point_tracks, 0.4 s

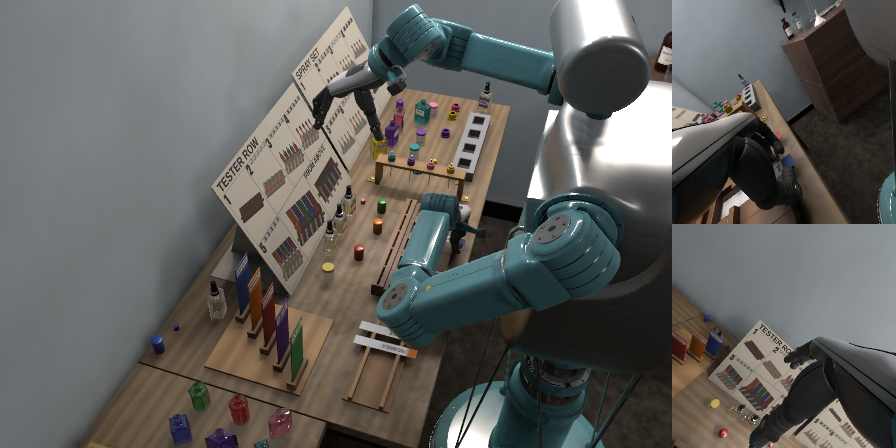R 22 -175 1162, 1 74 67, -93 -24 27, 96, tips 15 -12 123, 21 106 124, 4 106 125. L 289 43 1467, 16 72 67, -34 68 -65, 12, tips 17 -28 106, 17 -66 108, 7 -43 74. Base. Camera 1030, 0 -74 -67
0: (347.7, 68.1, 1.081)
1: (377.2, 133.7, 1.146)
2: (317.9, 121.2, 1.178)
3: (0.015, -0.012, 0.123)
4: (0.021, 0.106, 0.124)
5: (0.004, 0.106, 0.125)
10: (458.0, 202.9, 1.387)
11: (458.2, 246.3, 1.457)
12: (461.1, 236.6, 1.478)
13: (0.017, -0.028, 0.106)
14: (0.017, -0.066, 0.108)
15: (0.007, -0.043, 0.074)
base: (0.000, 0.000, 0.000)

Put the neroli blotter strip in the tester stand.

0: (347.7, 68.1, 1.081)
1: (377.2, 133.7, 1.146)
2: (317.9, 121.1, 1.178)
10: (457.1, 195.1, 1.323)
11: (455.6, 241.2, 1.393)
12: (458.7, 231.4, 1.414)
13: (0.017, -0.027, 0.106)
